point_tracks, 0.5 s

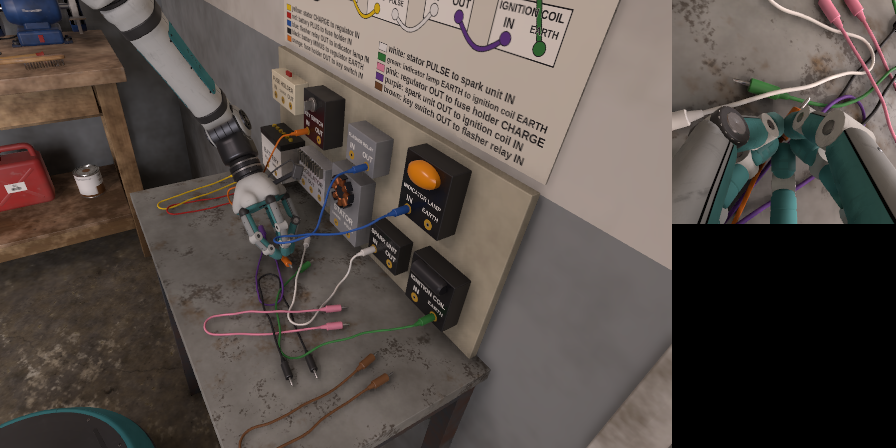R -103 48 799, 41 91 0, -89 40 -21, 10, tips 0 -12 147, 11 -4 147, 7 10 147, -8 11 147, -11 -4 147. Base. Camera 553, 5 -80 -59
0: (255.2, 190.4, 0.799)
1: (288.0, 245.0, 0.802)
2: (273.7, 251.4, 0.796)
3: (0.000, -0.012, 0.147)
4: (0.011, -0.004, 0.147)
5: (0.007, 0.010, 0.147)
6: (-0.008, 0.011, 0.147)
7: (-0.011, -0.004, 0.147)
base: (0.000, 0.000, 0.000)

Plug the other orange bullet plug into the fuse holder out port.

0: (257.1, 190.7, 0.805)
1: (287.4, 246.0, 0.807)
2: (277.8, 250.2, 0.803)
4: (0.010, -0.003, 0.147)
5: (0.007, 0.009, 0.147)
6: (-0.006, 0.004, 0.145)
7: (-0.008, -0.001, 0.144)
